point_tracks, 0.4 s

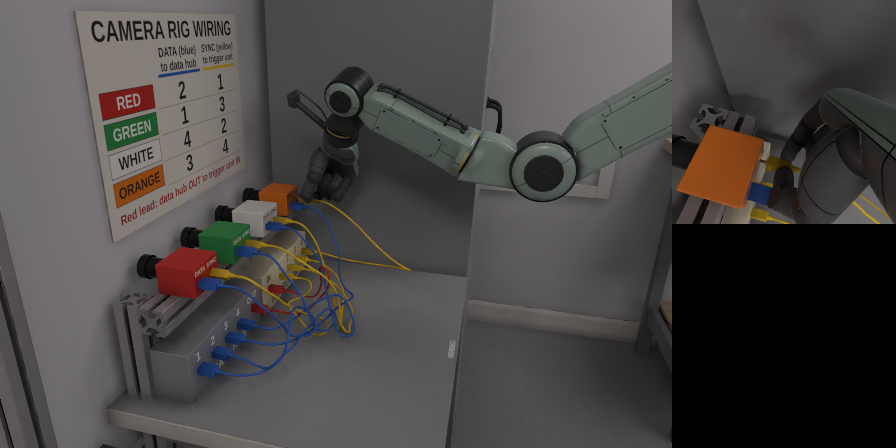R -55 -40 1075, -46 86 19, 36 -2 93, 0, tips 22 42 128, 24 68 131, 8 54 75, -13 52 67. Camera 512, 0 -93 -36
0: (335.3, 150.7, 1.052)
1: (305.9, 203.1, 1.066)
2: (309.9, 203.2, 1.085)
3: (0.022, 0.042, 0.128)
4: (0.024, 0.068, 0.131)
5: (0.008, 0.054, 0.075)
6: (-0.013, 0.052, 0.067)

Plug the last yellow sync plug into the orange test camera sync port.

0: (335.7, 152.7, 1.053)
1: (303.3, 203.1, 1.067)
2: (307.1, 203.2, 1.086)
3: (0.026, 0.061, 0.119)
4: (0.028, 0.049, 0.118)
5: (0.008, 0.053, 0.076)
6: (-0.013, 0.051, 0.068)
